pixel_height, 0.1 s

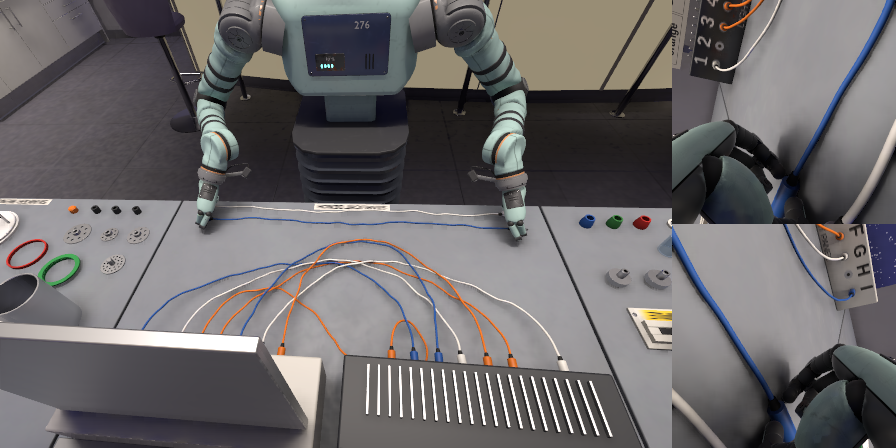R -381 633 578, -42 91 3, -8 -1 -100, 11, tips 14 23 91, 14 56 91, 6 37 63. L 396 634 503, 42 91 -6, 14 0 99, 11, tips 14 -23 91, 14 -56 92, 6 -36 62. Base. Camera 634, -4 75 65, 100 6 0

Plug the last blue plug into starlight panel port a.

R204220001500500500499t500500499i500500500m500500500 L516231000500500500499t500500500i500501500m500500499 B500500500
